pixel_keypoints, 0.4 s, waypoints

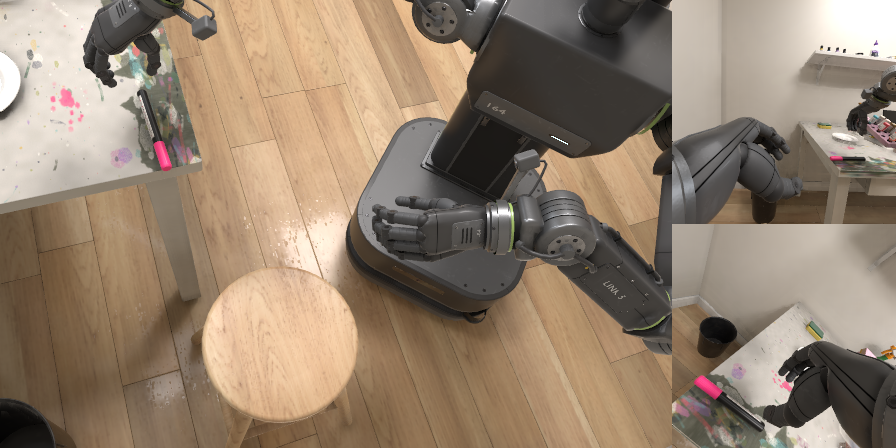R -275 -202 787, -14 40 90, -92 29 -27, 40, tips 12 13 105, 18 66 105, 3 66 105, -10 66 102, -23 68 91. L 70 -20 738, -73 -26 63, 68 -34 65, 32, tips 13 -17 104, 18 -62 105, 3 -62 105, -11 -62 102, -24 -64 92. Camera 1537, 15 -41 -90

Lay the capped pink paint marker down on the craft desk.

R276172497317265497271279497t500500500i500500500m500500500r500500500 L638513500568464502540485498t500500500i500500500m500499500r500499500l500500500
